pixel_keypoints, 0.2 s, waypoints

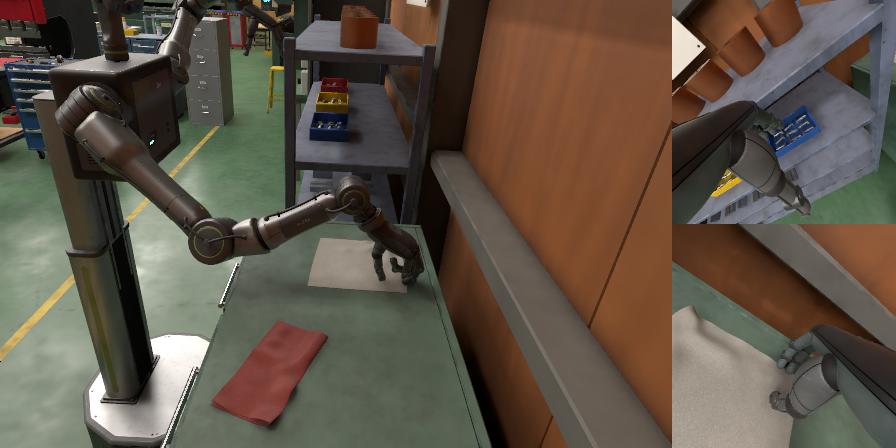R 142 127 1076, -4 88 47, 100 6 -4, 38, tips 18 28 148, 28 83 149, 7 83 149, -12 48 79, -26 47 71. L -258 -622 1595, -5 88 47, -100 -5 0, 114, tips 18 13 147, 25 -124 148, 5 -125 149, -15 -125 145, -33 -123 122. Camera 1707, 5 -88 -47

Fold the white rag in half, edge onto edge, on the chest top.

R562516503546579503566581504t501501500i500501501m500499500r500500500l500499500 L428190500t500500500
